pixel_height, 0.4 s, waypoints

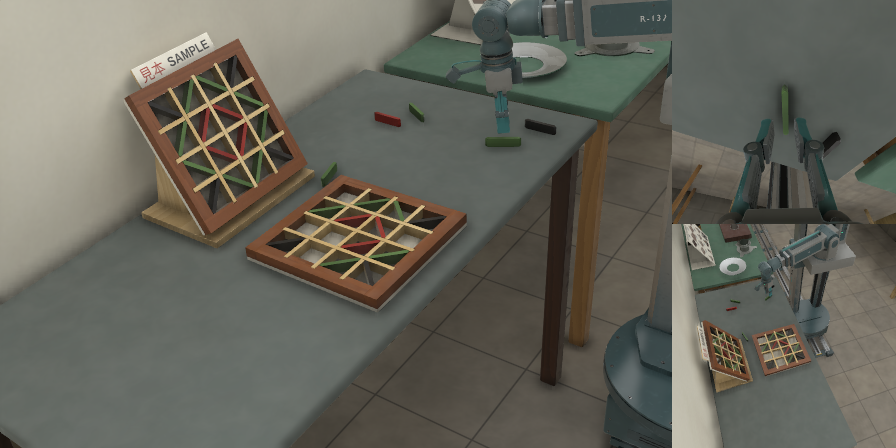R 276 851 1603, 10 99 -2, 14 0 99, 24. Camera 910, -5 56 83, 100 9 0

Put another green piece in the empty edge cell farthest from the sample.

R502135023500502499500
